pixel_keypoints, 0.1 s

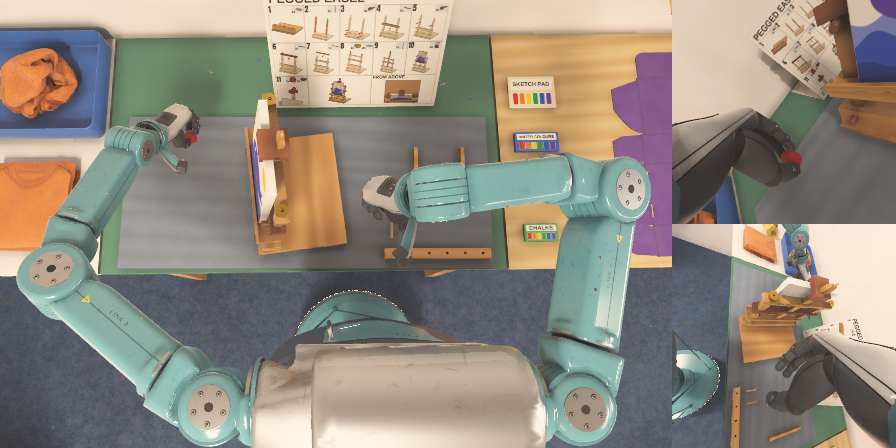R 96 -10 788, 25 39 88, -70 -55 45, 32, tips 15 24 124, 24 71 125, 6 71 125. L -337 -204 1056, -1 17 99, -28 94 -17, 17, tips 16 -30 124, 24 -62 126, 6 -62 125. Base. Camera 1154, 0 -18 -98

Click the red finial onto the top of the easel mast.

R543442500567504499542477501t500500500i500501500m500500500 L340324446355366453359352451t502480493i498511497m500508497 B500500500
